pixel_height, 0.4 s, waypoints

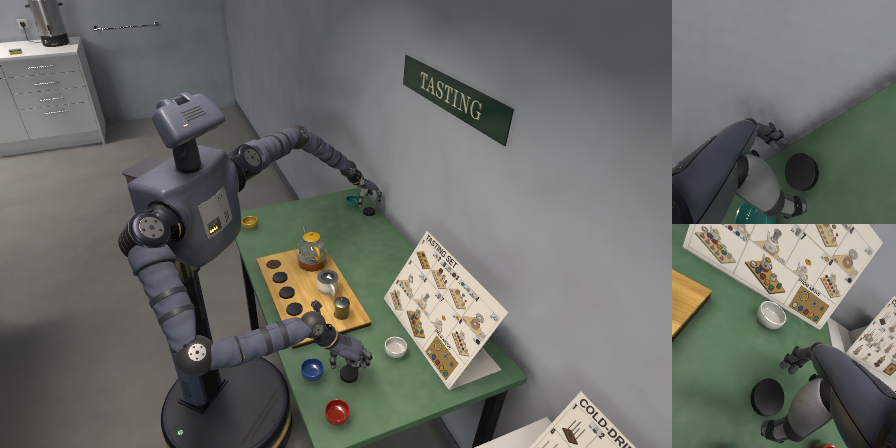R 38 1132 920, 0 100 0, 99 0 13, 74, tips 15 2 124, 24 91 125, 6 91 125, -10 40 66, -21 39 59. L 152 1132 1831, 0 100 0, -90 0 -44, 75, tips 15 -2 125, 24 -91 126, 6 -91 125, -10 -40 66, -21 -39 60. Base. Camera 1186, 0 56 83, 100 0 0

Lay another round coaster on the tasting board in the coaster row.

R348363054500500500501t500500500i500500500m500500500r500500500l500500500 L368209018t500500500i500500500r500500500l501500499 B500500500
